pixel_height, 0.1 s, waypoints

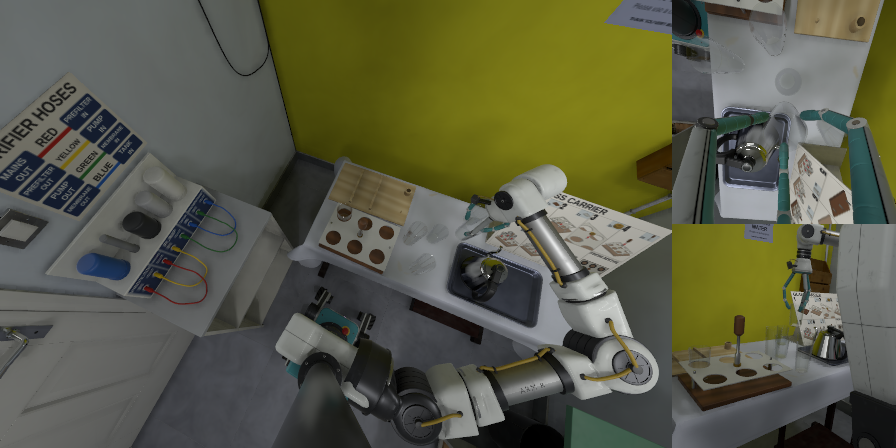R 471 777 288, 0 100 1, 72 -1 69, 56, tips 0 -33 199, 31 17 199, -30 17 199. Base. Camera 993, -1 93 36, 100 1 0

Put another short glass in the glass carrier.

R456217261500509500486t500512497i484491496m518489496 B500500500
